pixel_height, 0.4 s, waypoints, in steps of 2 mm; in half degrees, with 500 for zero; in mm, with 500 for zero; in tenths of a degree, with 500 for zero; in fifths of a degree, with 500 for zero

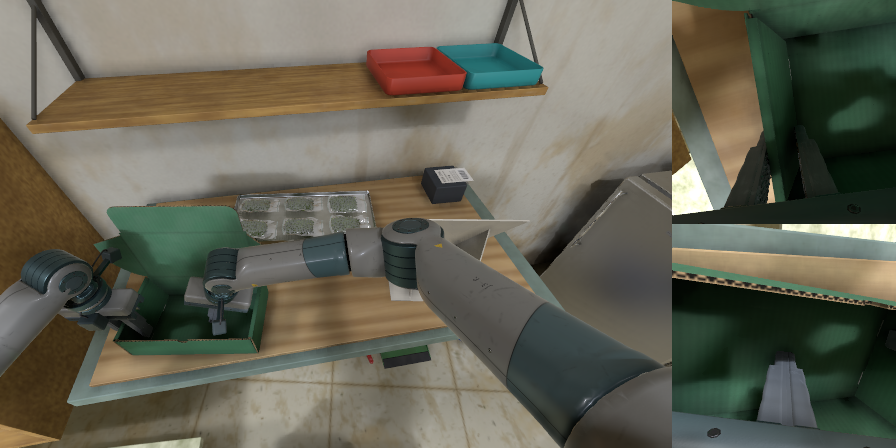R -302 692 347, -38 92 11, -92 -38 -6, 0. L -460 674 303, 1 100 7, 100 -1 2, 26. Base. Head 0 46. Camera 1540, 0 72 69, 100 0 0

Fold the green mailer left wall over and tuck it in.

R215318419500500499501 L136330431500499501486
